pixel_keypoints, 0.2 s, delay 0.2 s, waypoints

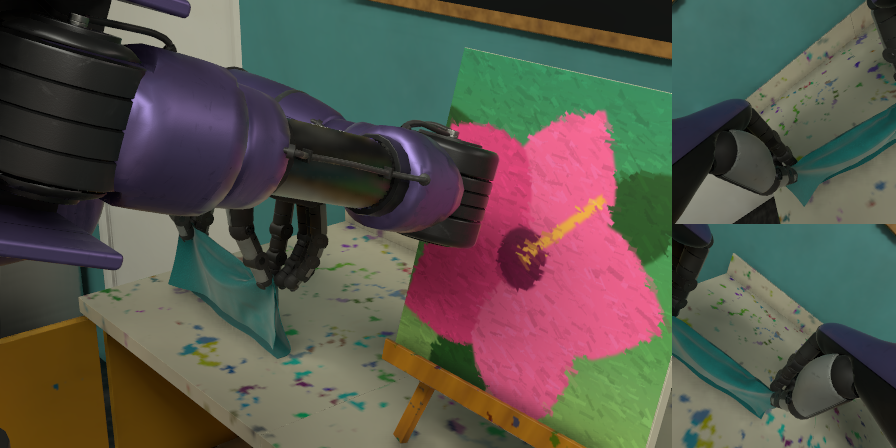R -102 73 1737, 2 93 36, 81 -23 55, 0, tips 26 69 218, 38 91 221, 7 89 219, -22 88 213, -48 92 191. L -253 3 1959, 3 93 36, -81 23 -54, 0, tips 26 -68 218, 37 -91 221, 7 -87 219, -22 -88 213, -48 -91 191. Camera 824, -2 -93 -36

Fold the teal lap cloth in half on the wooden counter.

R436466504434575503444570503t501516495i498488496m501497498r500501500l500501500 L359411503358508503368504503t502484495i499511497m500503498
